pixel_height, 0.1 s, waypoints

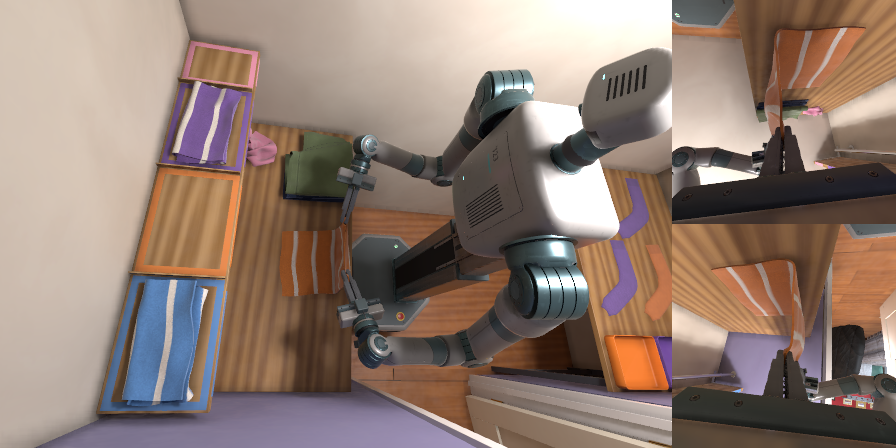R 206 1002 394, -21 45 -87, 97 -1 -24, 3. L 209 998 203, -19 45 87, -98 1 -22, 3. Base. Camera 1202, 16 92 35, 98 -17 0

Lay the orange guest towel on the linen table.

R348222160503498498499 L351277164496502498499 B500500500
